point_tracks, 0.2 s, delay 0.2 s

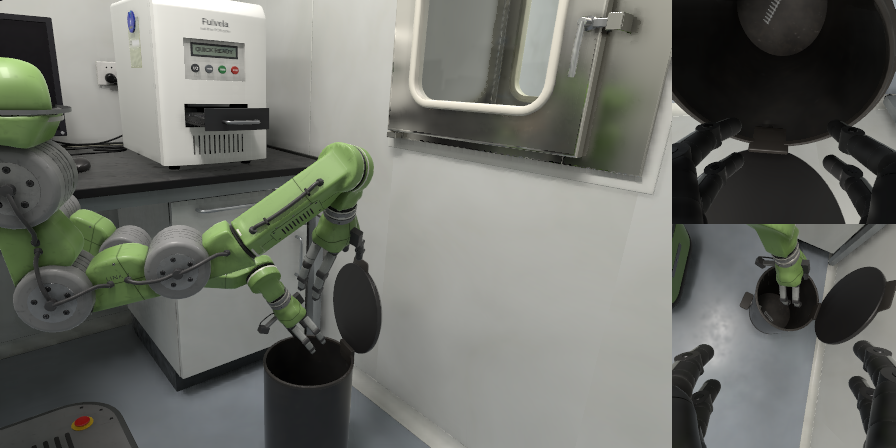R -8 92 923, -9 73 67, 61 -49 62, 126, tips 18 -71 147, 18 71 147, -18 71 147, -18 -71 147. L -77 306 1232, 41 73 54, -56 -27 79, 76, tips 19 46 147, 18 -46 146, -18 -46 147, -18 46 147. Camera 1071, 4 -95 -30
0: (336.6, 224.9, 0.842)
1: (307.7, 288.7, 0.878)
2: (352.0, 249.3, 0.968)
3: (0.018, -0.071, 0.147)
4: (0.018, 0.071, 0.147)
5: (-0.018, 0.071, 0.147)
6: (-0.018, -0.071, 0.147)
10: (285.8, 307.6, 1.167)
11: (297.9, 327.5, 1.270)
12: (315.8, 344.0, 1.194)
13: (0.019, 0.046, 0.147)
14: (0.018, -0.046, 0.146)
15: (-0.018, -0.046, 0.147)
16: (-0.018, 0.046, 0.147)

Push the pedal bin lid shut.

0: (334.9, 217.4, 0.897)
1: (324.5, 279.2, 0.932)
2: (346.6, 245.2, 1.012)
3: (0.018, -0.057, 0.147)
4: (0.018, 0.052, 0.147)
5: (-0.018, 0.052, 0.147)
6: (-0.018, -0.052, 0.147)
10: (265.1, 289.8, 1.203)
11: (272.1, 307.1, 1.326)
12: (299.7, 328.6, 1.216)
13: (0.019, 0.072, 0.147)
14: (0.018, -0.073, 0.147)
15: (-0.018, -0.073, 0.147)
16: (-0.018, 0.073, 0.147)
